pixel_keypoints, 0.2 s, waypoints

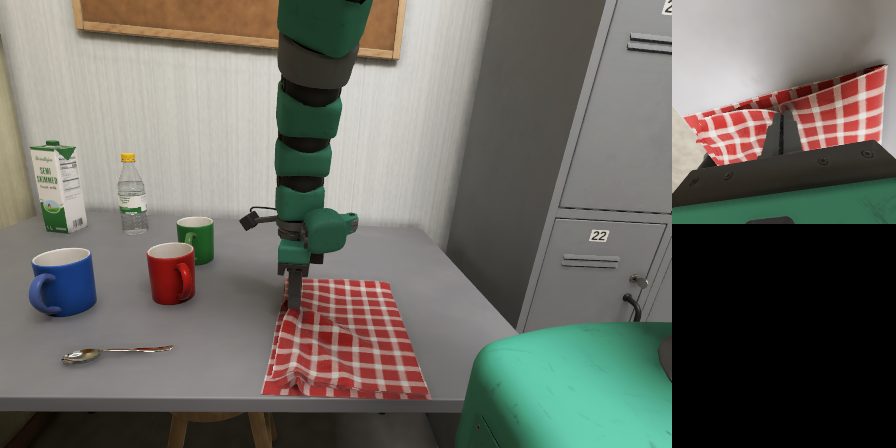R -72 132 605, -8 95 32, 0 -32 95, 2. Camera 362, 8 -95 -31

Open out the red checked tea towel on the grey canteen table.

R461511500457611504459604496
